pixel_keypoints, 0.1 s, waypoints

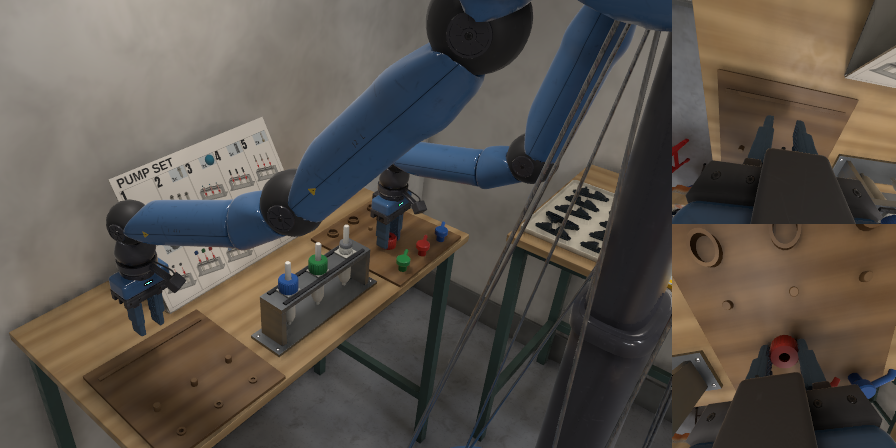R 126 34 1548, -3 83 55, 65 -41 64, 38. L -349 182 1197, -2 83 55, 66 -41 64, 30. Base. Camera 1710, 2 -83 -55

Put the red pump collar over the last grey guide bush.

R555450496545521498558508495 L303568500324635500301655500 B500500500
